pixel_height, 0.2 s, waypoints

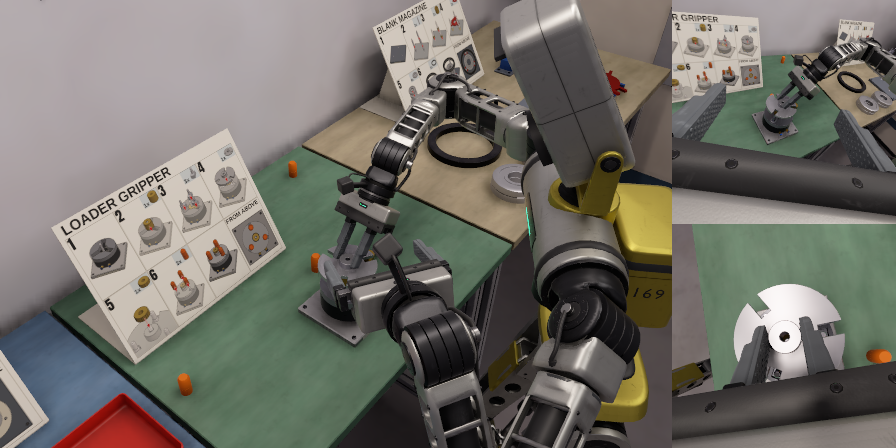R 13 844 901, -39 79 -47, -76 0 64, 31. L 45 567 598, -25 30 92, 96 -5 27, 110. Base. Camera 990, -1 64 76, 100 1 0

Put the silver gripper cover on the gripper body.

R348257144501499500490 L375260424 B500500500
